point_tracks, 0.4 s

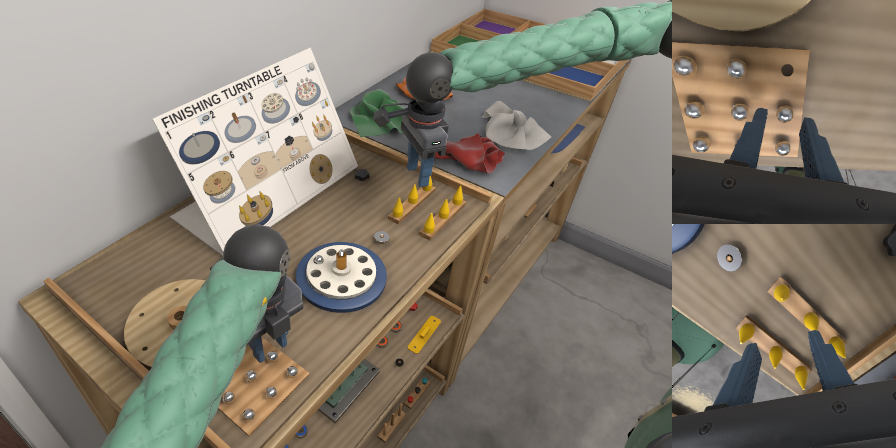R 169 -106 1055, 0 74 67, -28 -64 71, 48. L -107 199 835, 0 74 67, 76 -43 48, 34. Camera 761, 0 -74 -67
0: (423.8, 120.4, 0.975)
1: (423.7, 181.1, 1.031)
2: (410.6, 162.2, 1.080)
10: (262.0, 297.6, 0.755)
11: (282.3, 336.4, 0.848)
12: (255.2, 354.4, 0.822)

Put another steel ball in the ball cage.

0: (423.7, 120.5, 0.975)
1: (423.6, 181.1, 1.032)
2: (410.5, 162.2, 1.080)
10: (263.8, 306.8, 0.770)
11: (283.5, 343.9, 0.863)
12: (257.0, 361.8, 0.837)
